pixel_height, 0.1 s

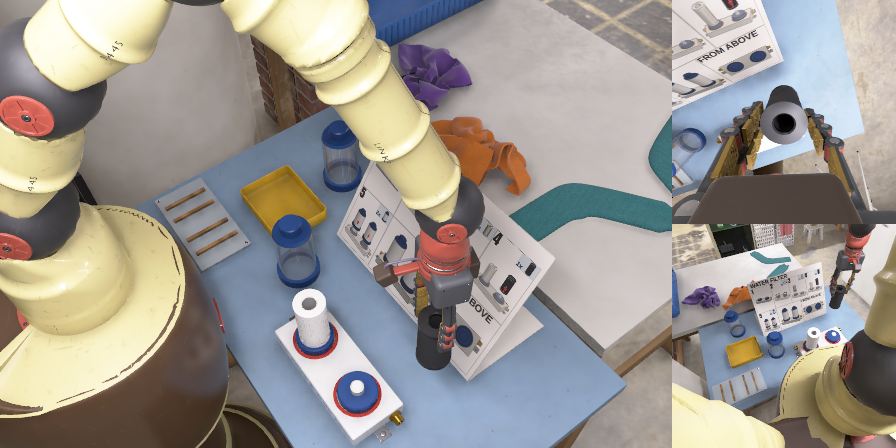R 96 885 488, 0 100 0, 25 0 -97, 55. Camera 1134, -5 79 61, 100 6 0

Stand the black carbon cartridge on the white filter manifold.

R401333230500500501490
